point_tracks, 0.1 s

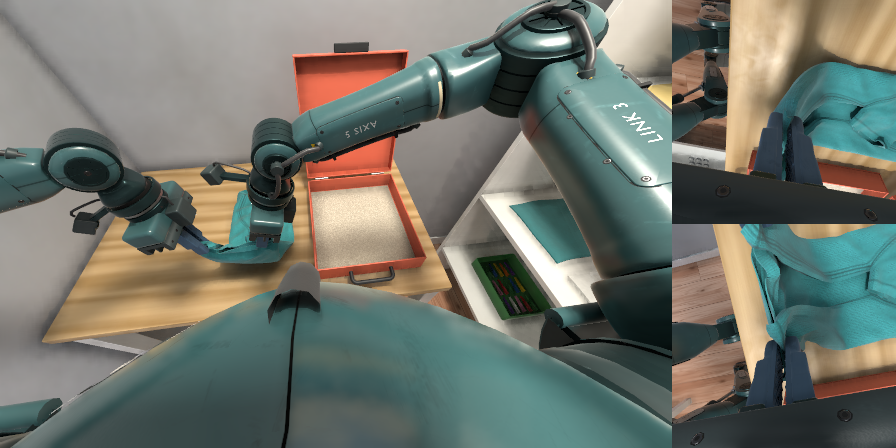R -146 29 444, -33 61 72, -13 -79 60, 5. L -262 42 437, 19 57 80, -13 -79 60, 5. Base. Camera 534, 0 -60 -80
0: (268.3, 195.9, 0.357)
1: (261.0, 243.3, 0.436)
2: (261.8, 232.7, 0.451)
10: (148.1, 205.7, 0.341)
11: (202.1, 239.3, 0.445)
12: (199.1, 250.3, 0.430)
base: (0.000, 0.000, 0.000)

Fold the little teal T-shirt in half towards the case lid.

0: (267.5, 195.8, 0.356)
1: (261.0, 243.1, 0.436)
2: (261.8, 232.9, 0.451)
10: (148.2, 206.1, 0.341)
11: (202.2, 239.2, 0.445)
12: (199.0, 250.9, 0.429)
